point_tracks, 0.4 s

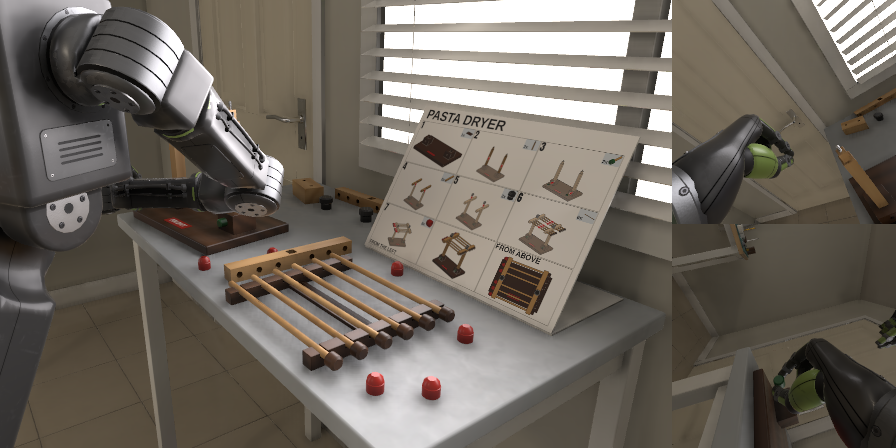R -440 -50 1214, 27 34 90, -59 -69 43, 4, tips 16 33 124, 17 60 125, 6 45 63, -10 43 56, -22 41 51. L -428 -356 1227, 30 76 57, -66 60 -46, 0, tips 16 -44 124, 21 -52 126, 6 -45 63, -10 -43 56, -22 -42 51. Base. Camera 401, 0 -95 -33
0: (98.8, 177.7, 1.106)
1: (136.9, 203.9, 1.209)
2: (132.1, 196.4, 1.220)
3: (0.016, 0.033, 0.124)
4: (0.017, 0.060, 0.125)
5: (0.006, 0.045, 0.063)
6: (-0.010, 0.043, 0.056)
7: (-0.022, 0.041, 0.051)
10: (113.0, 9.0, 1.158)
11: (137.9, 64.4, 1.222)
12: (145.3, 60.2, 1.231)
13: (0.016, -0.044, 0.124)
14: (0.021, -0.052, 0.126)
15: (0.006, -0.045, 0.063)
16: (-0.010, -0.043, 0.056)
17: (-0.022, -0.042, 0.051)
base: (0.000, 0.000, 0.000)

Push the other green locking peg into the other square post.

0: (103.3, 177.9, 1.113)
1: (140.2, 203.5, 1.216)
2: (136.3, 197.4, 1.225)
3: (0.018, 0.048, 0.119)
4: (0.019, 0.045, 0.120)
6: (-0.010, 0.043, 0.055)
7: (-0.021, 0.041, 0.051)
10: (113.6, 8.9, 1.158)
11: (138.5, 64.3, 1.222)
12: (145.9, 60.1, 1.231)
13: (0.017, -0.061, 0.117)
14: (0.019, -0.036, 0.118)
15: (0.006, -0.044, 0.063)
17: (-0.021, -0.041, 0.051)
